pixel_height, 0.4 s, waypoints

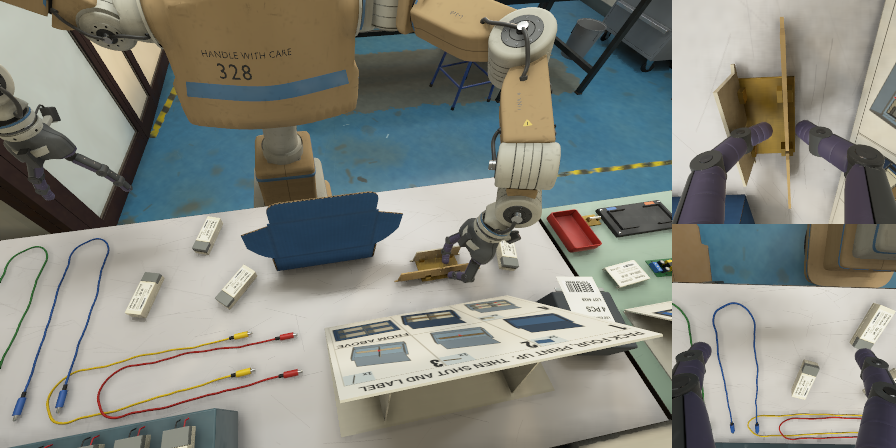R -497 470 392, 0 100 0, 99 0 16, 126, tips 0 -74 146, 0 74 147. L 266 622 299, -17 99 -3, 17 0 -99, 20, tips 0 19 146, 0 -18 146. Base. Camera 659, 1 83 55, 100 -1 0

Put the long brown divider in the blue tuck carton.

L449266038500500500489t500494500i500506500 B500500500
